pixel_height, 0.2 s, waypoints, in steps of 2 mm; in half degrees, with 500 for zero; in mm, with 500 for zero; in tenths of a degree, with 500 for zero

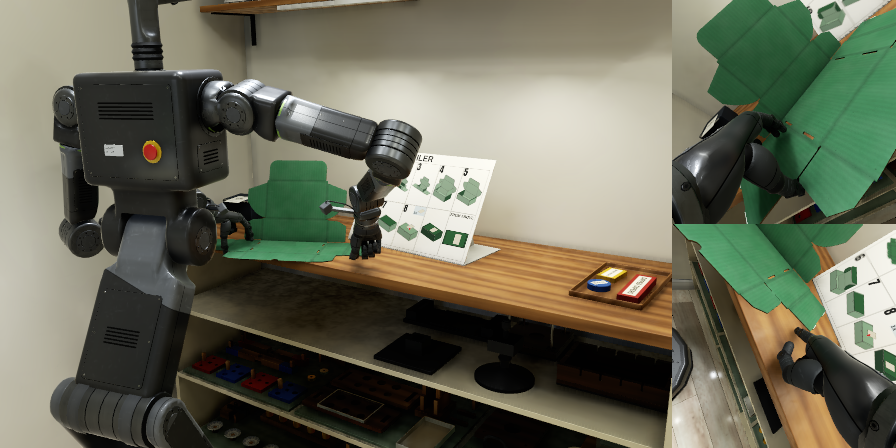R 53 539 1616, 1 99 -16, 1 16 99, 0, tips 38 83 86, 26 142 99, 6 40 64, -10 38 59, -22 37 54. L -311 533 1859, 14 97 19, -61 23 -76, 83, tips 15 2 125, 24 -96 125, 6 -96 125, -10 -40 66, -21 -39 60. Base. Camera 1367, -1 25 97, 100 3 0

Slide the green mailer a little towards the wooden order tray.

R363268414500500500500t500500500i500500500m500499500r500500500l500500500 L238244417500501500500t500500499i500499499m500499500r500500499l500500500 B500500500
